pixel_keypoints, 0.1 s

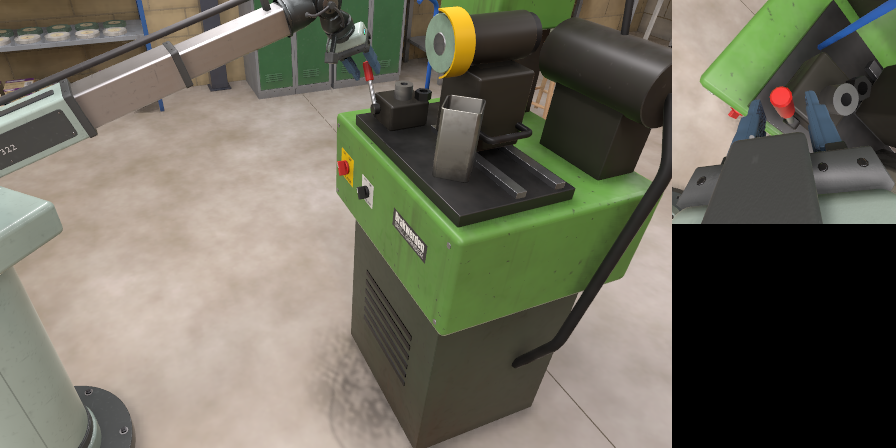R 77 -391 1256, 49 48 73, 86 -15 -48, 47. Camera 1494, 1 -81 -59

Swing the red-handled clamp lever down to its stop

R510219507520279507543267507
